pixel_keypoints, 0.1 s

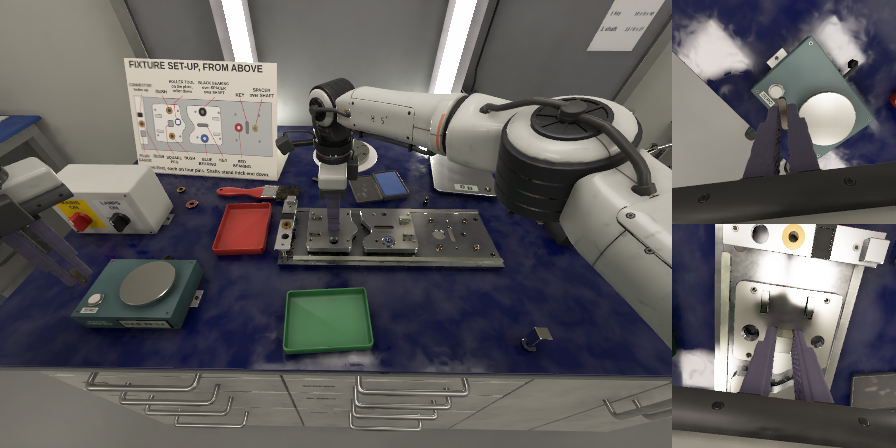R -5 -7 613, 0 70 72, 2 -72 70, 19. L -404 74 426, 0 70 72, 55 -60 58, 9. Base. Head 0 46. Camera 485, 0 -70 -72

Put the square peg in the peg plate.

R497430503496503506497488499 L173487500248563497231578503 B500500500
